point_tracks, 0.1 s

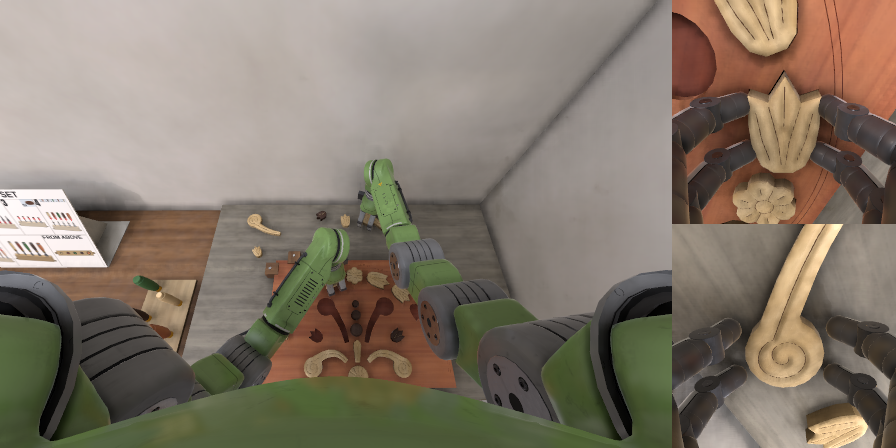R 124 -22 952, 0 49 87, -41 79 -45, 55, tips 18 -35 147, 18 36 146, -18 36 146, -18 -35 147. L -15 174 805, -1 50 87, -36 -81 46, 40, tips 19 28 146, 18 -28 146, -18 -26 146, -18 26 146. Base. Head 0 60. Camera 835, 0 -49 -87
0: (372.2, 198.6, 0.848)
1: (371.6, 209.4, 0.969)
2: (364.5, 225.0, 0.936)
3: (0.018, -0.035, 0.147)
4: (0.018, 0.036, 0.146)
5: (-0.018, 0.036, 0.146)
6: (-0.018, -0.035, 0.147)
10: (329.8, 264.5, 0.701)
11: (326.9, 269.4, 0.819)
12: (333.7, 286.7, 0.791)
13: (0.019, 0.028, 0.146)
14: (0.018, -0.028, 0.146)
15: (-0.018, -0.026, 0.146)
16: (-0.018, 0.026, 0.146)
base: (0.000, 0.000, 0.000)
head: (-0.001, 1.052)

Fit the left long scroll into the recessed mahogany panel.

0: (372.0, 198.4, 0.847)
1: (371.4, 209.2, 0.968)
2: (364.3, 224.9, 0.934)
4: (0.018, 0.035, 0.146)
5: (-0.018, 0.036, 0.147)
10: (329.7, 264.9, 0.704)
11: (327.3, 271.7, 0.818)
12: (332.4, 284.9, 0.797)
13: (0.018, 0.011, 0.140)
14: (0.019, -0.003, 0.138)
15: (-0.017, -0.007, 0.141)
16: (-0.017, 0.006, 0.141)
